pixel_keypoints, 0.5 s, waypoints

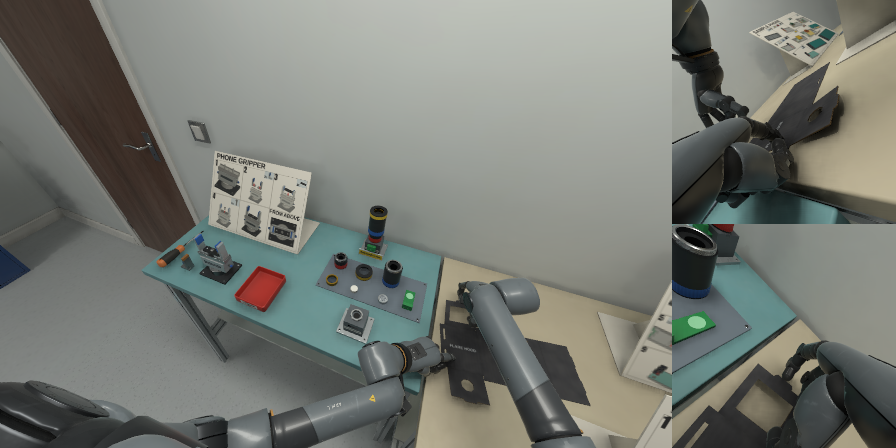R 375 248 753, -2 81 58, 19 -57 80, 35, tips 17 13 110, 27 84 113, 6 44 75, -13 40 67. L 244 374 694, 30 62 72, -87 48 -5, 0, tips 35 -77 95, 30 -111 121, 6 -40 65, -13 -37 59. Base. Camera 730, 0 -75 -66

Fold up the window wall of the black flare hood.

R650597426636652435632631430t500500500i499491498m500500500r500500501 L588692507586713506593707507t501500500i499509503m500500500r500500500 B500500500
